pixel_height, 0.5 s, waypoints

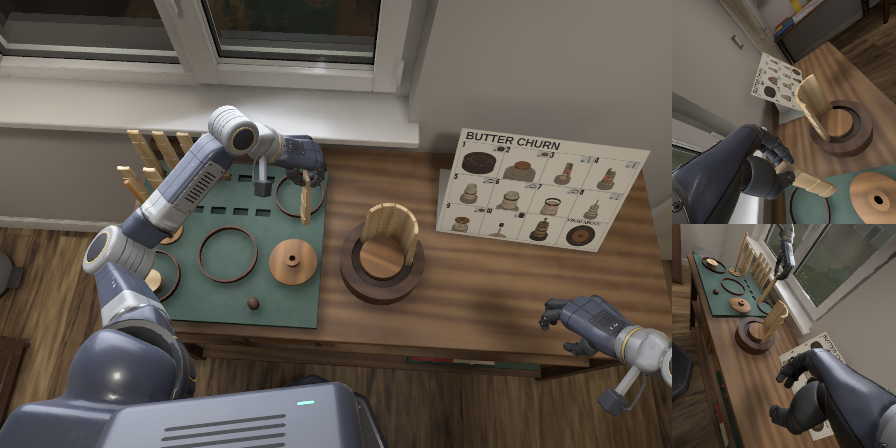R 389 842 145, 0 100 0, -54 0 84, 32, tips 15 23 124, 24 70 126, 6 70 125, -10 40 66, -22 38 59. L -61 901 475, -1 100 1, -97 -1 -23, 5, tips 15 -38 124, 23 -59 125, 6 -57 126, -10 -42 56, -22 -41 51. Base. Camera 1195, 0 92 39, 100 0 0

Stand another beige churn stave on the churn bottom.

R559333352t500500500i499501500m500500500r500500500l500500500 L350211290499567499495t502477491i498510496m499512494r499500501l500500500 B500500500
